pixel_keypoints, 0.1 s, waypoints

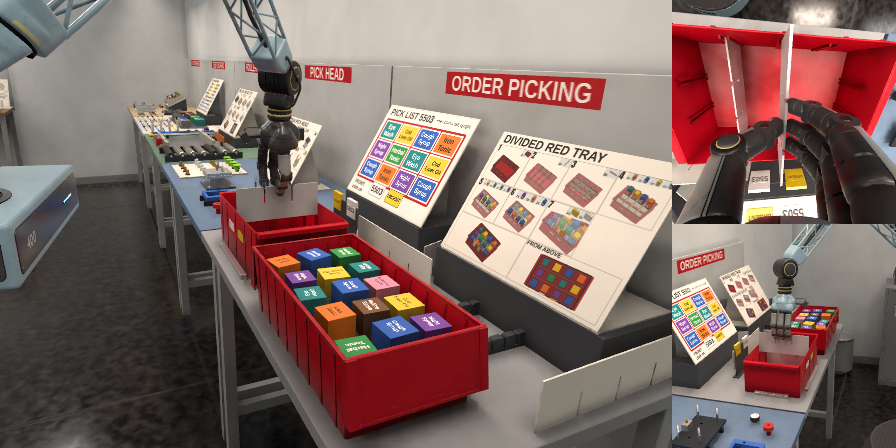R -150 -99 1283, -6 91 41, -41 -39 82, 0, tips 0 -11 175, 30 10 178, 0 10 178, -30 10 178. Base. Camera 508, 2 -95 -31

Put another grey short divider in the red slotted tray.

R443379501443448501441444501t500522489i500489495m500487495r500488495 B499500500
